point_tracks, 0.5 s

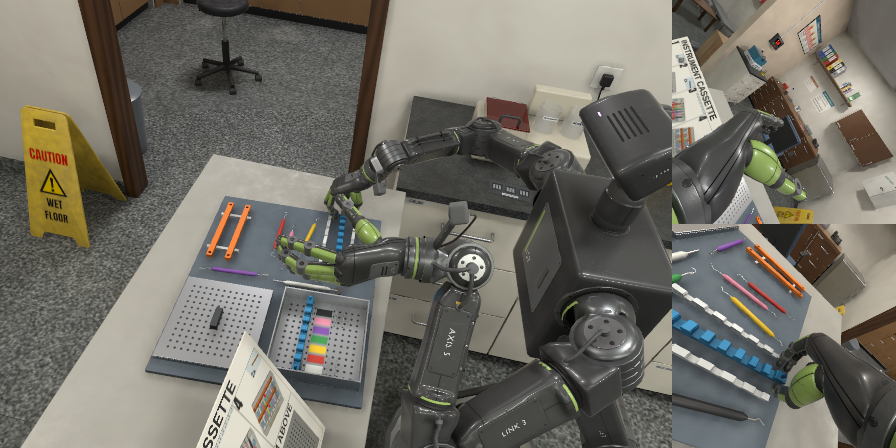R 19 -28 1378, -6 73 69, -99 -14 6, 25, tips 14 27 124, 24 67 125, 7 67 125, -10 41 60, -22 40 55. L -31 -3 734, -73 -54 42, 68 -53 50, 96, tips 15 12 123, 21 -106 124, 4 -106 125, -13 -107 122, -28 -104 102. Base. Camera 1839, 9 -72 -69
0: (345.5, 177.7, 1.296)
1: (350.4, 213.9, 1.376)
2: (334.0, 211.6, 1.379)
3: (0.014, 0.027, 0.124)
4: (0.024, 0.067, 0.125)
5: (0.007, 0.067, 0.125)
6: (-0.010, 0.041, 0.060)
7: (-0.022, 0.040, 0.055)
10: (377.5, 268.9, 0.684)
11: (340.7, 200.3, 0.764)
12: (283.9, 243.1, 0.705)
13: (0.015, 0.012, 0.123)
14: (0.021, -0.106, 0.124)
15: (0.004, -0.106, 0.125)
16: (-0.013, -0.107, 0.122)
17: (-0.028, -0.104, 0.102)
base: (0.000, 0.000, 0.000)

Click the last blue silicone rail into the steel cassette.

0: (346.6, 171.3, 1.277)
1: (351.5, 208.4, 1.358)
2: (334.7, 206.0, 1.360)
3: (0.015, 0.027, 0.124)
4: (0.024, 0.068, 0.126)
5: (0.007, 0.068, 0.125)
6: (-0.010, 0.041, 0.063)
7: (-0.021, 0.038, 0.059)
10: (377.5, 269.0, 0.684)
11: (340.8, 200.3, 0.763)
12: (283.9, 243.2, 0.705)
